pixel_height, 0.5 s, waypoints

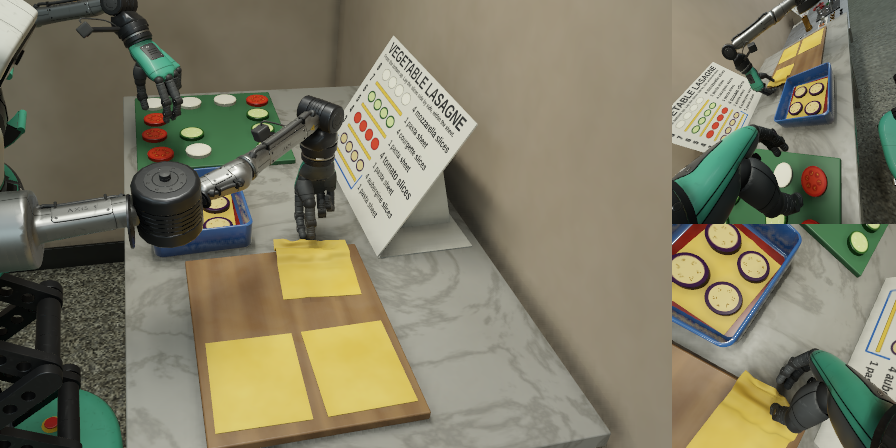R -3 733 1018, 11 79 -60, -15 61 78, 27, tips 15 26 124, 24 68 125, 6 68 125, -10 40 66, -21 39 59. L -333 648 1307, 1 100 -1, -79 1 61, 61, tips 15 -8 124, 24 -85 125, 6 -85 125, -10 -40 66, -21 -40 59. Base. Camera 771, 4 57 82, 100 -6 0

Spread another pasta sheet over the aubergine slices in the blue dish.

R308232034491501498501t500500500i500500500m500500500r500500500l500500500 L156109123500500500501t500501500i500500500m500500500r500500500l499500499 B500500500
